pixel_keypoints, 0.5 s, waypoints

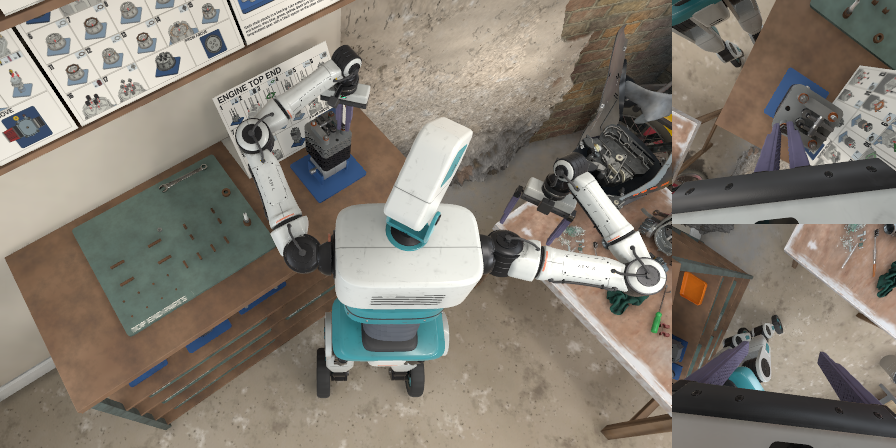R 545 15 1444, -12 60 79, 87 44 -20, 128. L 23 -293 1496, -1 45 89, -97 -22 10, 12. Base. Camera 1465, 2 -45 -89

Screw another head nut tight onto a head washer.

R707467500 L508311500500347502513357497 B500500500
